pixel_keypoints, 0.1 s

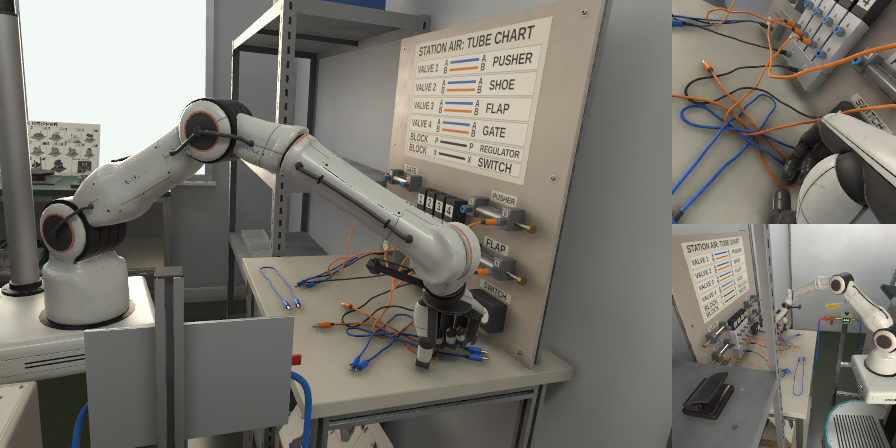R 174 260 886, -11 96 26, 44 -19 88, 3, tips 24 49 155, 26 84 156, 9 62 105, -14 57 94, -30 56 85. Base. Camera 1311, 8 -97 -24

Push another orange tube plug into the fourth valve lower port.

R600621502587711499591701504t500500500i500500500m500500500r500500500l500500500 B500500500
